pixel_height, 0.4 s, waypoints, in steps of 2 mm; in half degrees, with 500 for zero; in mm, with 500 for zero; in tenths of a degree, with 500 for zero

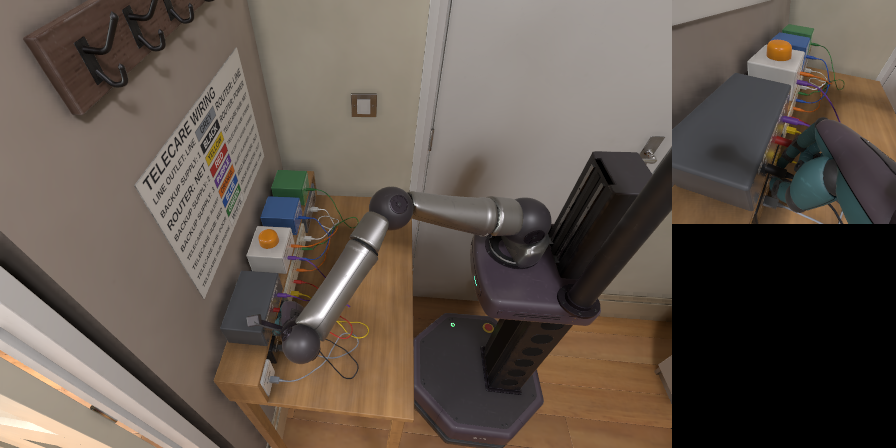R -209 882 467, -49 87 9, 18 0 98, 4, tips 15 33 124, 16 61 126, 6 44 74, -10 40 66, -21 39 60. Base. Camera 1845, -5 73 68, 100 6 0

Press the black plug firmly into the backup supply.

R276325482500500500496t500507499i500494498m500500500r500500500l500500500 B500500500
